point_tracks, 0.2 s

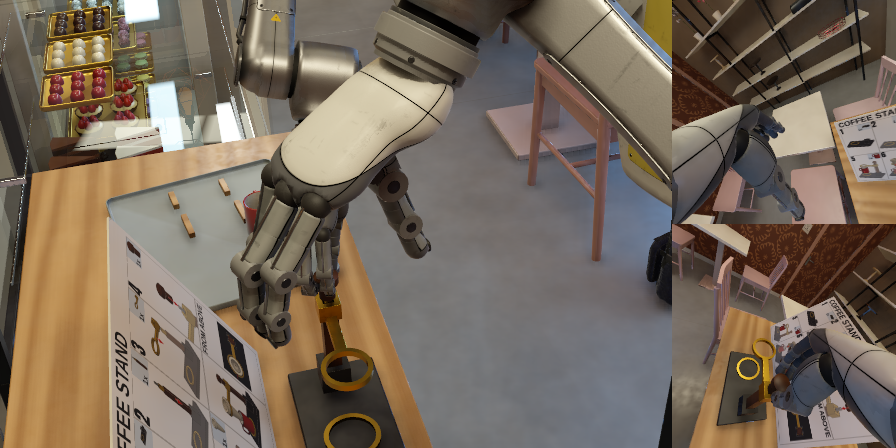R -12 60 1128, 7 81 58, -27 57 -77, 24, tips 15 30 134, 25 70 135, 6 70 135, -11 44 71. L 1 31 634, 7 81 58, 83 -37 42, 104, tips 9 10 133, 25 -112 135, 7 -113 135, -11 -113 131. Base. Camera 899, -7 -81 -58
0: (317.0, 189.4, 1.059)
1: (330.0, 262.0, 1.145)
2: (319.6, 284.8, 1.111)
3: (0.015, 0.030, 0.134)
4: (0.025, 0.070, 0.135)
5: (0.006, 0.070, 0.135)
6: (-0.011, 0.044, 0.071)
10: (322.7, 111.7, 0.564)
11: (409.6, 234.7, 0.660)
12: (256.8, 307.5, 0.608)
13: (0.009, 0.010, 0.133)
14: (0.025, -0.112, 0.135)
15: (0.007, -0.113, 0.135)
16: (-0.011, -0.113, 0.131)
base: (0.000, 0.000, 0.000)

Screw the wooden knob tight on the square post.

0: (316.9, 189.5, 1.059)
1: (328.0, 266.5, 1.139)
2: (321.7, 280.3, 1.118)
3: (0.016, 0.047, 0.129)
4: (0.025, 0.062, 0.132)
5: (0.006, 0.062, 0.131)
6: (-0.011, 0.044, 0.068)
10: (322.5, 112.1, 0.564)
11: (409.4, 234.9, 0.660)
12: (256.6, 307.8, 0.608)
